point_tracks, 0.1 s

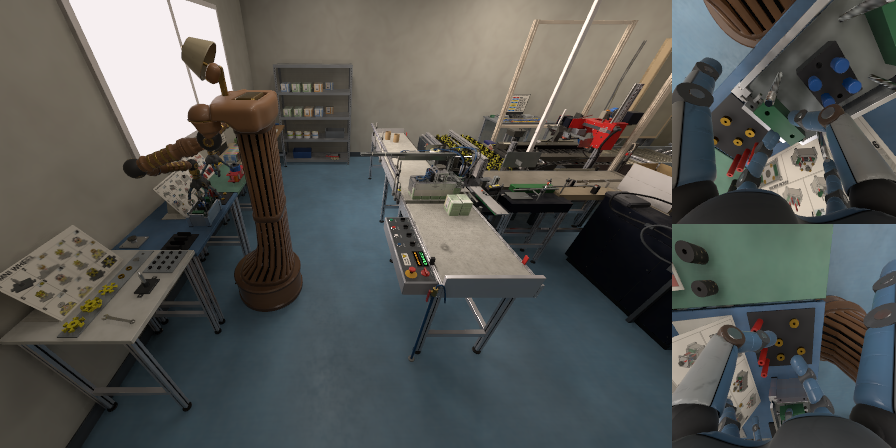R -1036 -436 2178, 0 82 57, 66 43 -61, 37, tips 0 -28 179, 144 0 160, 0 29 179, -144 0 160. L -1035 -210 1967, -2 76 65, 10 65 -75, 24, tips 0 22 178, 115 0 177, 0 -22 178, -115 0 177. Base. Camera 1101, 0 -82 -58
0: (212.7, 159.8, 2.109)
1: (215.3, 172.1, 2.195)
2: (217.7, 174.1, 2.160)
3: (0.000, -0.028, 0.179)
4: (0.144, 0.000, 0.160)
5: (0.000, 0.029, 0.179)
6: (-0.144, 0.000, 0.160)
10: (198.8, 183.4, 1.889)
11: (203.2, 198.0, 1.951)
12: (204.8, 194.8, 1.984)
13: (0.000, 0.022, 0.178)
14: (0.115, 0.000, 0.177)
15: (0.000, -0.022, 0.178)
16: (-0.115, 0.000, 0.177)
base: (0.000, 0.000, 0.000)

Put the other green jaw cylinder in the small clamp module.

0: (212.7, 159.8, 2.109)
1: (215.3, 172.1, 2.196)
2: (217.7, 174.1, 2.160)
4: (0.146, 0.000, 0.157)
5: (0.000, 0.028, 0.179)
6: (-0.146, 0.000, 0.157)
10: (198.6, 183.4, 1.893)
11: (203.7, 197.7, 1.958)
12: (205.0, 195.7, 1.980)
13: (0.000, 0.007, 0.170)
15: (0.000, -0.002, 0.167)
